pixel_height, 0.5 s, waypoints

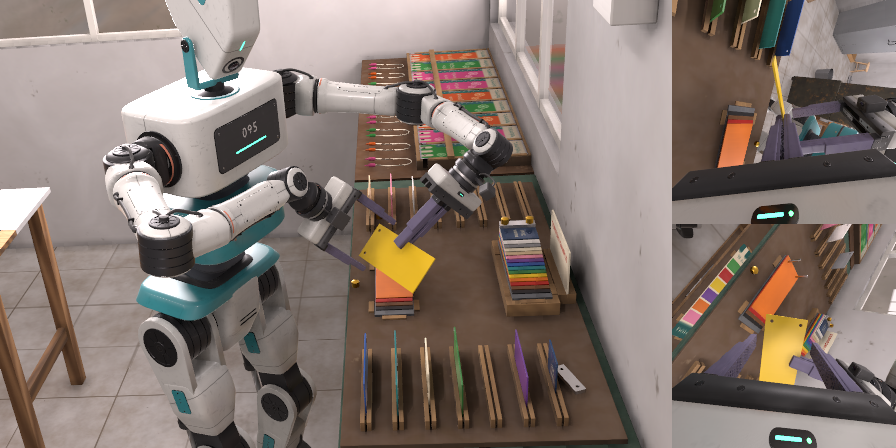R 16 840 1534, 59 71 38, 60 -70 38, 100. L 76 839 1522, -71 69 -14, -60 -70 -38, 2. Base. Camera 1039, -3 46 89, 100 7 0

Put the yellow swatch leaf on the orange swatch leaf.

R379246183500500499500 L402242200500500500498 B500500500
